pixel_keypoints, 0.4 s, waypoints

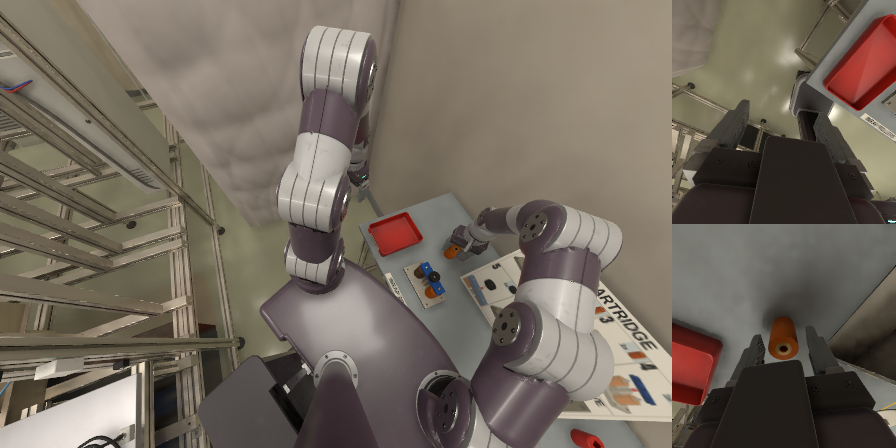R 425 95 801, 0 46 89, 86 45 -23, 60. L 49 -120 759, 0 46 89, 69 65 -33, 94. Base. Camera 1683, 0 -46 -89

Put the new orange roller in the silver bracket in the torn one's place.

R634518505610534500622543510 L516409499525461500502431499 B500500500
